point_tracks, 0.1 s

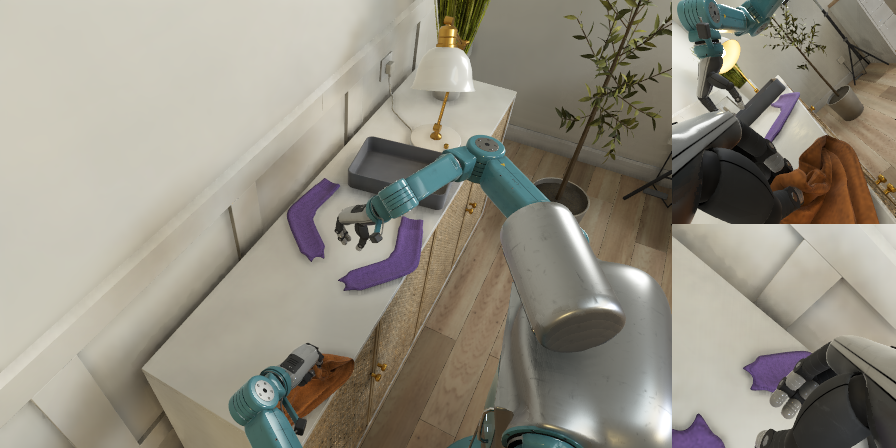R 40 46 1286, 0 70 71, -80 -42 42, 23, tips 15 28 125, 21 66 125, 4 66 125. L -51 315 1114, 17 44 88, -46 83 -32, 0, tips 17 -44 121, 21 -59 125, 4 -55 124. Base. Camera 1063, 0 -70 -72
0: (352.5, 206.6, 1.200)
1: (358.5, 245.5, 1.277)
2: (344.3, 237.9, 1.295)
3: (0.015, 0.028, 0.125)
4: (0.021, 0.066, 0.125)
5: (0.004, 0.066, 0.125)
10: (298.3, 358.4, 1.008)
11: (309.0, 374.3, 1.111)
12: (313.4, 365.7, 1.118)
13: (0.017, -0.044, 0.121)
14: (0.021, -0.059, 0.125)
15: (0.004, -0.055, 0.124)
base: (0.000, 0.000, 0.000)

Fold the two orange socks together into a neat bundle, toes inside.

0: (352.4, 206.6, 1.200)
1: (358.5, 245.6, 1.277)
2: (344.1, 237.8, 1.295)
3: (0.015, 0.027, 0.125)
4: (0.021, 0.066, 0.126)
10: (298.5, 358.2, 1.008)
11: (305.6, 381.0, 1.106)
12: (316.9, 359.2, 1.122)
13: (0.015, -0.021, 0.124)
14: (0.021, -0.071, 0.125)
15: (0.004, -0.071, 0.125)
